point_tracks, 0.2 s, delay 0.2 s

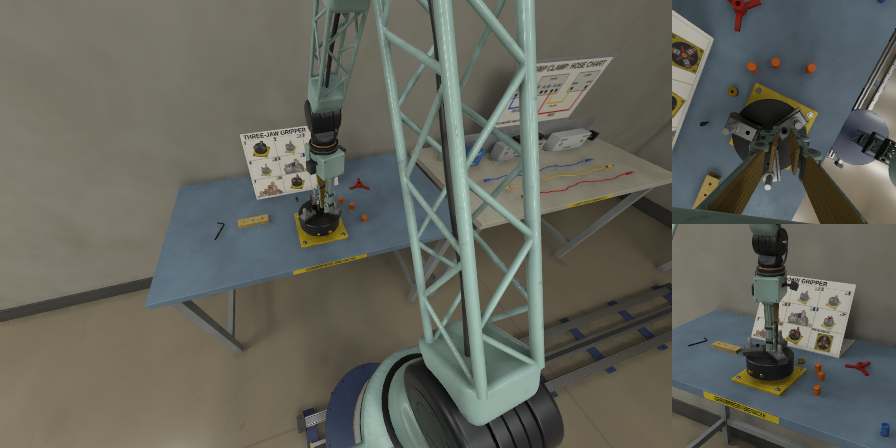R -38 -77 873, 0 67 75, 55 63 -56, 19. Camera 745, 0 -67 -74
0: (324.3, 178.2, 0.783)
1: (322.7, 200.5, 0.884)
2: (327.9, 206.2, 0.862)

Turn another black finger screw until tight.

0: (323.8, 177.6, 0.786)
1: (324.5, 200.9, 0.882)
2: (325.4, 204.4, 0.869)
